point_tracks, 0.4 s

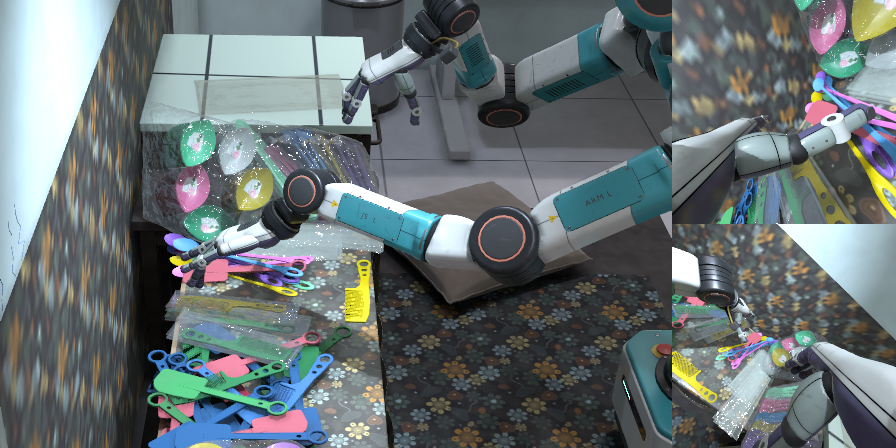R 75 -179 1889, -3 84 54, -100 -1 -4, 93, tips 15 -10 122, 21 103 119, 4 105 123, -13 105 119, -28 101 98. L -162 99 1806, -14 91 39, 97 20 -12, 93, tips 115 -15 64, 27 -140 92, 4 -105 123, -13 -114 115, -38 -121 81. Camera 1110, 3 -84 -54
0: (383.3, 50.9, 1.824)
1: (413.1, 117.2, 1.891)
2: (346.1, 116.3, 1.886)
3: (0.015, -0.010, 0.122)
4: (0.021, 0.103, 0.119)
5: (0.004, 0.105, 0.123)
6: (-0.013, 0.105, 0.119)
7: (-0.028, 0.101, 0.098)
10: (242.9, 216.3, 1.759)
11: (268.6, 291.4, 1.799)
12: (201.3, 276.9, 1.813)
13: (0.115, -0.015, 0.064)
14: (0.027, -0.140, 0.092)
15: (0.004, -0.105, 0.123)
16: (-0.013, -0.114, 0.115)
17: (-0.038, -0.121, 0.081)

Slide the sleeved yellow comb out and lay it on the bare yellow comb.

0: (383.5, 50.5, 1.825)
1: (413.3, 116.8, 1.892)
2: (346.4, 116.0, 1.888)
10: (242.4, 215.3, 1.763)
11: (265.6, 289.8, 1.804)
12: (203.3, 276.3, 1.816)
13: (0.116, -0.024, 0.060)
16: (-0.014, -0.114, 0.115)
